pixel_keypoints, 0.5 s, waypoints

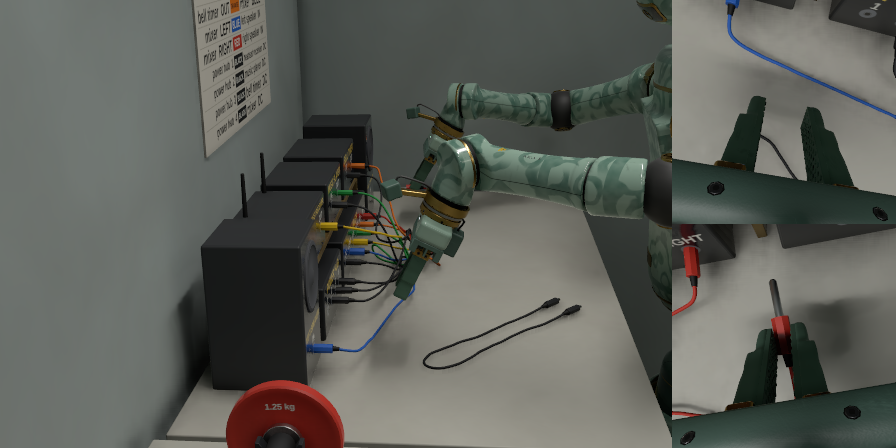R 176 -88 2054, -47 83 30, 7 -30 95, 13. L 101 93 1398, -40 85 33, 14 -30 94, 30. Base. Camera 622, -4 -95 -30

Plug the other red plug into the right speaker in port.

R590383530564452535564448529 L601488500 B500500500
